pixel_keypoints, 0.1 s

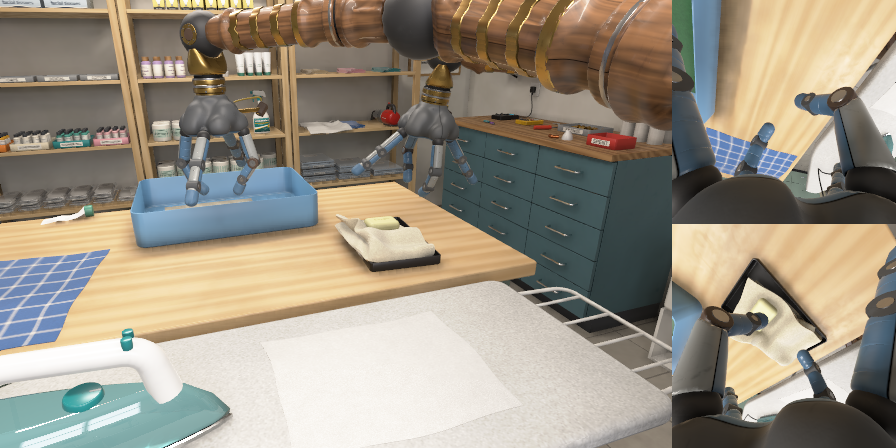R 183 -96 1032, -15 91 40, 24 42 -87, 68, tips 0 -44 179, 144 0 159, 0 44 179, -146 0 158. L -233 -76 909, 2 94 35, 100 1 -10, 50, tips 0 34 179, 146 0 157, 0 -35 179, -146 0 158. Camera 424, -2 -94 -35

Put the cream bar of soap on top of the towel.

R611350481593421484610439474t500500500i502500498m500500500r500500500 L378353500402443500367442500t500500500i500500500m500500500r500500500
